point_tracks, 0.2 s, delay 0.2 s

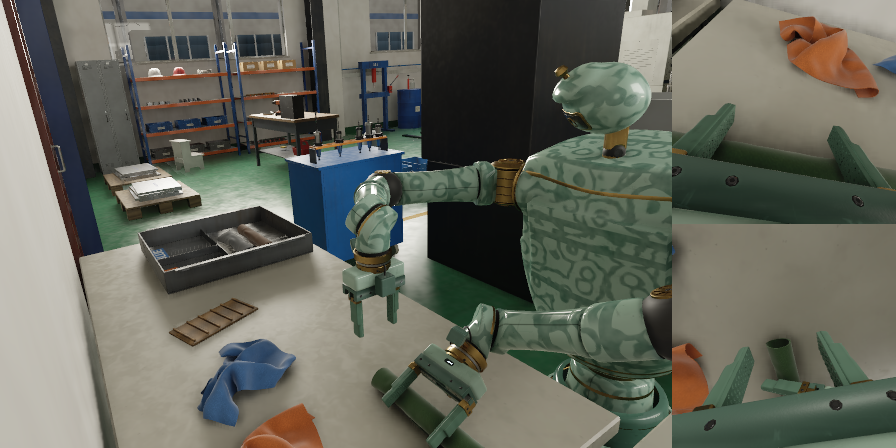R 76 190 848, 6 94 32, 85 -22 48, 68. L 122 314 718, -73 62 -28, -53 -24 81, 100. Base. Camera 570, -7 -94 -32
0: (372.4, 264.7, 0.809)
1: (355.7, 329.6, 0.827)
2: (392.9, 314.5, 0.869)
10: (457.8, 363.8, 0.752)
11: (386.9, 395.9, 0.767)
12: (436.1, 440.4, 0.669)
base: (0.000, 0.000, 0.000)

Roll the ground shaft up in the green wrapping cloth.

0: (372.2, 264.8, 0.809)
1: (355.6, 329.7, 0.827)
2: (392.7, 314.6, 0.869)
10: (456.5, 364.3, 0.751)
11: (385.6, 396.5, 0.766)
12: (434.6, 441.0, 0.668)
